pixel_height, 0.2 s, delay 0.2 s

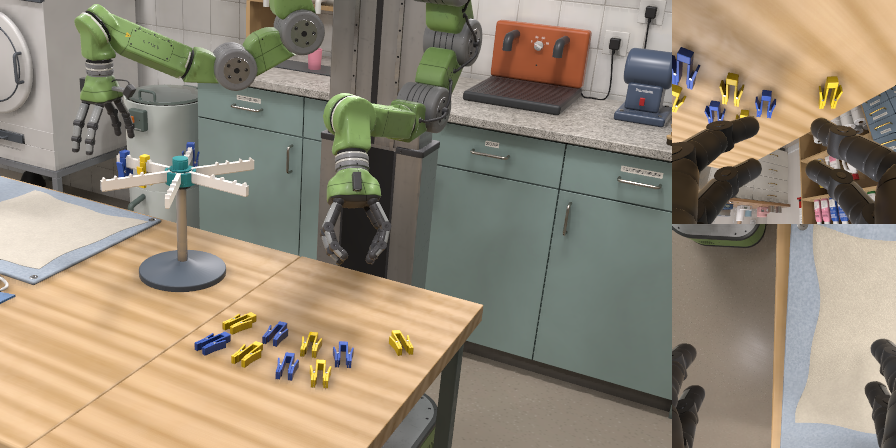R -496 577 1841, 0 100 0, -40 0 -91, 126, tips 18 -74 147, 18 74 147, -18 74 147, -18 -74 147. L 64 603 1331, 8 81 -59, 99 0 14, 38, tips 19 27 147, 18 -27 147, -18 -25 146, -18 26 146. Base. Camera 741, 2 38 92, 100 -5 0

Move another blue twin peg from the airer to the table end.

R103138165m500500500 L315211194512503502501t500501500m500498500r500501500 B500500500
